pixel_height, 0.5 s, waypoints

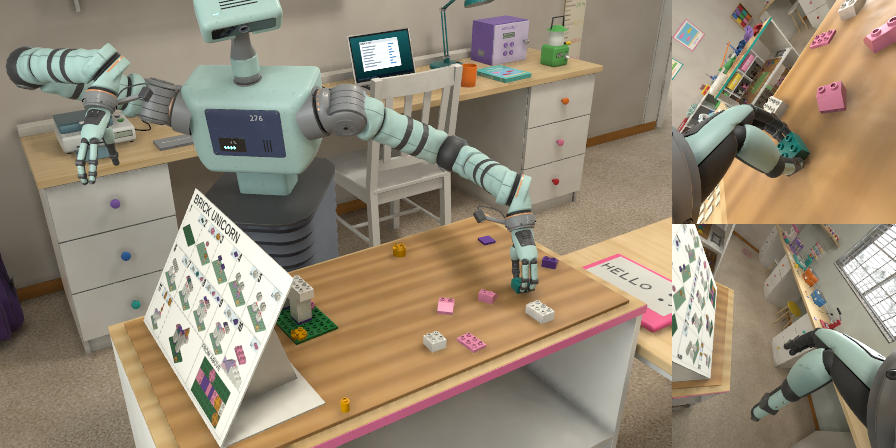R -467 466 1198, 0 100 -3, -20 -3 -98, 81, tips 13 -10 103, 18 89 104, 3 89 105. L 370 771 1227, 0 100 -3, -20 3 98, 29, tips 13 -17 104, 20 -59 105, 6 -59 105. Base. Camera 797, -2 45 89, 100 4 0

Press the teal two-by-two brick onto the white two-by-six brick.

R102169332t500500500 L521278035500500500484t501493499i499504499m500504499 B500500500
